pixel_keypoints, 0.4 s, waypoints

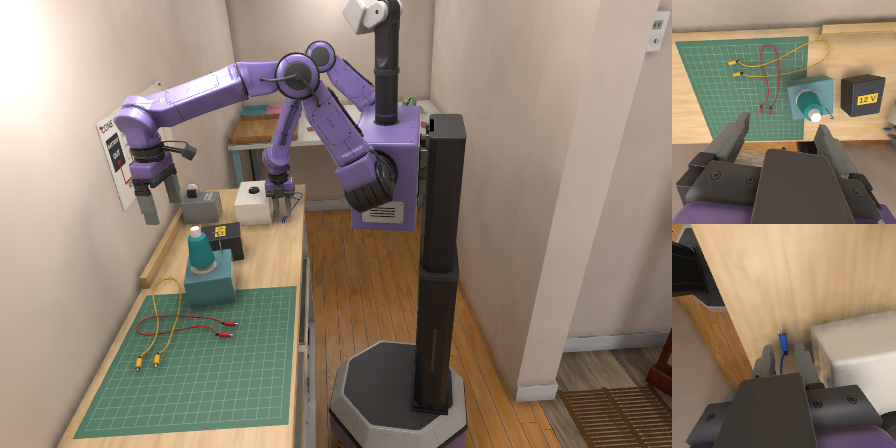R -184 -41 1567, 5 87 50, -100 5 1, 29. L -395 -36 1030, 5 87 50, 18 -50 85, 94. Base. Camera 770, -5 -87 -50

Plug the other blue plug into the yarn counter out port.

R444443508455489508441490508 L315402500 B500500500
